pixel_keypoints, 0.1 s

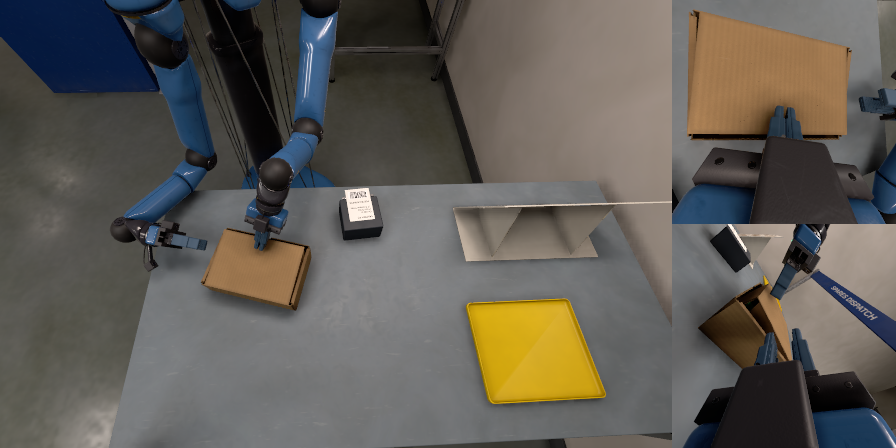R -377 56 847, 98 18 -12, -10 -16 -98, 24. L -205 53 840, -30 76 58, -93 -36 -2, 4. Base. Camera 894, 2 -46 -89

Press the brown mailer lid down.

R324517500 L433479518420526517431532517
